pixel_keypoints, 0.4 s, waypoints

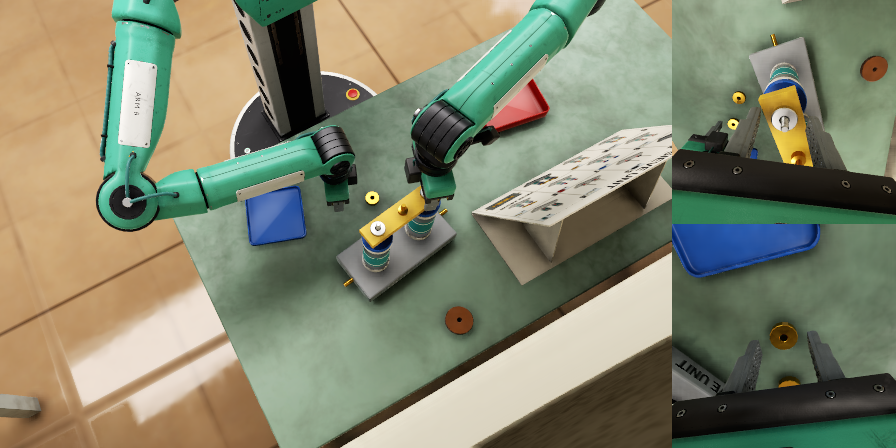R 3 -64 1224, 5 36 93, -11 -93 36, 50. L 166 -61 998, 5 36 93, 16 92 -36, 50. Base. Camera 1155, -5 -36 -93

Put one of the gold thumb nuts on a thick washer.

R498427519502483517499442517 L597403500593475500585424500 B500500500
